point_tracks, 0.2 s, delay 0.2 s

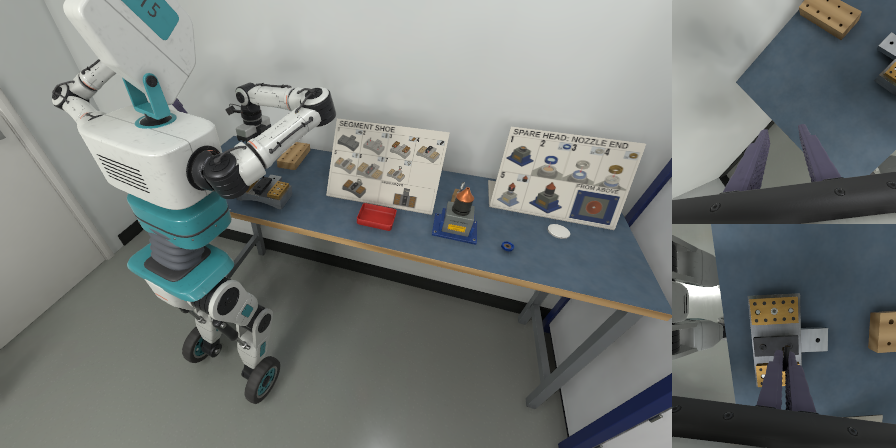R -286 -228 1206, 0 74 67, 50 -58 64, 6. L -611 -455 1253, 21 43 88, 55 69 -47, 44. Base. Camera 779, 0 -75 -67
0: (254.2, 133.2, 1.126)
1: (257.4, 164.2, 1.198)
2: (261.8, 161.1, 1.214)
10: (158.7, 82.6, 1.148)
11: (182.4, 111.8, 1.238)
12: (177.2, 103.3, 1.268)
base: (0.000, 0.000, 0.000)

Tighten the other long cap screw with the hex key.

0: (248.4, 137.7, 1.095)
1: (253.0, 169.1, 1.168)
2: (255.7, 166.3, 1.182)
10: (158.6, 82.6, 1.147)
11: (182.4, 111.8, 1.238)
12: (177.2, 103.3, 1.268)
